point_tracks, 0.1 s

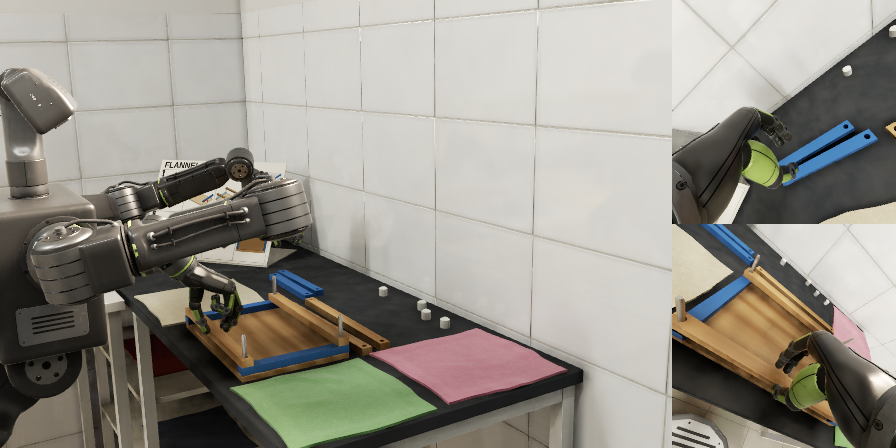R -231 195 1468, 5 97 24, 88 -15 44, 22, tips 14 28 124, 24 64 125, 6 65 125, -10 43 56, -22 42 51. L -120 40 1864, 3 98 21, -87 13 -47, 31, tips 15 -24 124, 24 -70 126, 7 -70 125, -10 -40 66, -22 -39 59. Base. Camera 549, -3 -98 -21
0: (209.6, 264.6, 1.439)
1: (204.5, 326.6, 1.458)
2: (225.2, 322.1, 1.477)
3: (0.014, 0.028, 0.124)
4: (0.024, 0.064, 0.125)
5: (0.006, 0.065, 0.125)
6: (-0.010, 0.043, 0.056)
7: (-0.022, 0.042, 0.051)
10: (283.5, 191.0, 1.839)
11: (276.3, 240.9, 1.852)
12: (295.2, 238.0, 1.876)
13: (0.015, -0.024, 0.124)
14: (0.024, -0.070, 0.126)
15: (0.007, -0.070, 0.125)
16: (-0.010, -0.040, 0.066)
17: (-0.022, -0.039, 0.059)
base: (0.000, 0.000, 0.000)

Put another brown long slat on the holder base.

0: (208.5, 259.0, 1.436)
1: (200.6, 322.0, 1.453)
2: (227.0, 316.2, 1.476)
3: (0.014, 0.022, 0.124)
4: (0.024, 0.071, 0.125)
5: (0.007, 0.071, 0.125)
6: (-0.010, 0.042, 0.060)
7: (-0.022, 0.041, 0.054)
10: (283.1, 190.7, 1.838)
11: (276.0, 240.7, 1.851)
12: (294.9, 237.7, 1.875)
13: (0.015, -0.023, 0.124)
14: (0.023, -0.070, 0.126)
17: (-0.021, -0.040, 0.059)
